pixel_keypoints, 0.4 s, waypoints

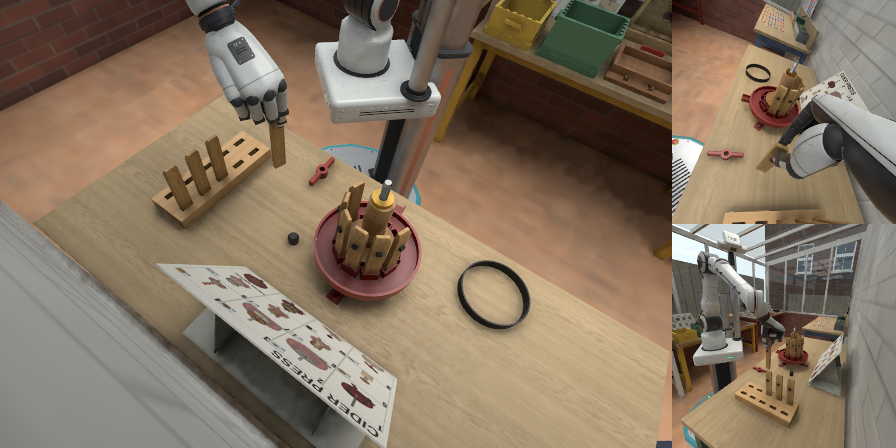R -131 -229 761, 6 43 90, 58 72 -38, 0, tips 21 51 176, 23 79 178, 9 63 90, -15 60 80, -31 59 72. Base. Camera 783, 8 -54 -84

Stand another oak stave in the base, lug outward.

R470281451479349455482359452t501513495i502487495m500501499r500501500l501500500 B500500500
